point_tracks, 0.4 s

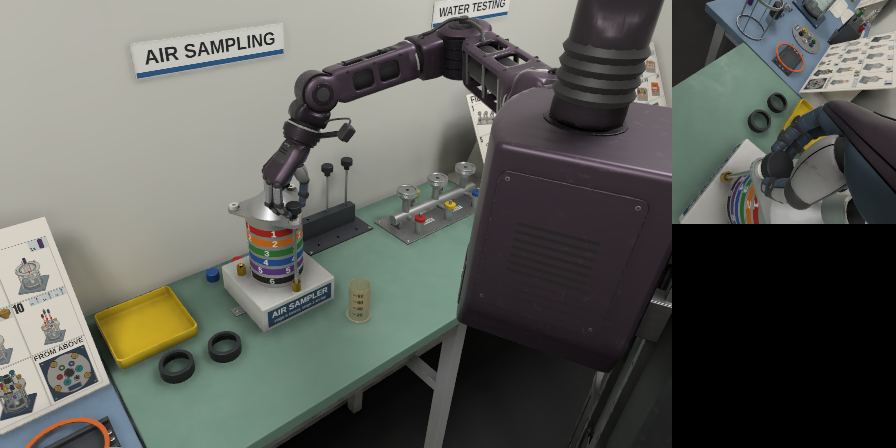R -75 -31 890, 13 77 63, -77 48 -42, 22, tips 13 22 104, 20 56 105, 6 56 105, -8 34 49, -18 33 45. Base. Camera 1487, 1 -84 -54
0: (278.5, 146.9, 0.815)
1: (301.7, 200.1, 0.899)
2: (282.6, 211.1, 0.882)
3: (0.013, 0.022, 0.104)
4: (0.020, 0.056, 0.105)
5: (0.006, 0.056, 0.105)
6: (-0.008, 0.034, 0.049)
7: (-0.018, 0.033, 0.045)
base: (0.000, 0.000, 0.000)

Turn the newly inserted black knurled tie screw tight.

0: (277.0, 142.0, 0.831)
1: (299.2, 205.2, 0.887)
2: (285.0, 205.4, 0.895)
3: (0.014, 0.032, 0.102)
4: (0.019, 0.052, 0.104)
5: (0.005, 0.052, 0.103)
6: (-0.009, 0.035, 0.048)
7: (-0.018, 0.034, 0.044)
